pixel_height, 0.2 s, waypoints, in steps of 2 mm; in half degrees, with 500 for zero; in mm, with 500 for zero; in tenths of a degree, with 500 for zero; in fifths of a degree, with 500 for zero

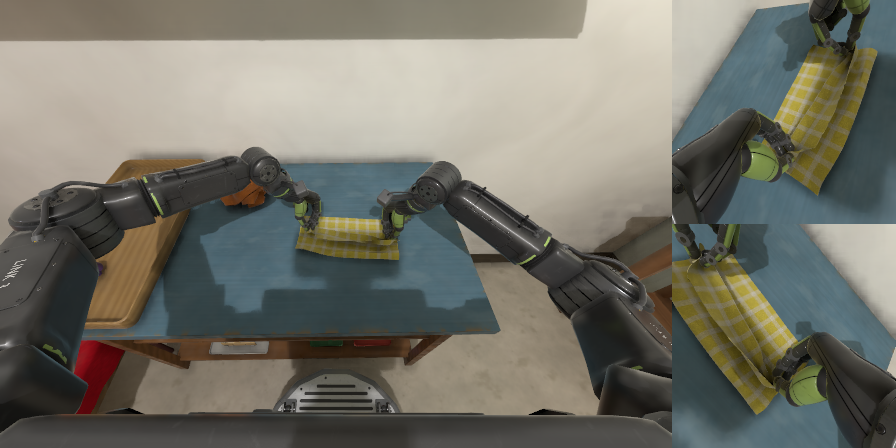R 148 539 387, 0 95 -31, -31 29 91, 0, tips 16 41 123, 24 53 125, 7 52 124, -11 43 56, -22 42 51. L -76 534 416, 0 95 -30, -66 -23 -72, 0, tips 16 -42 123, 24 -55 125, 6 -55 124, -10 -43 56, -22 -42 51. Base. Head 0 51. Camera 1331, 0 78 62, 100 0 0

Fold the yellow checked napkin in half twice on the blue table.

R391234394500500500500t500512495i498493497m499495497r500500500l500500500 L308225396500500500501t500491497i499504499m500503499r500500500l501501501 B500500500 E500499
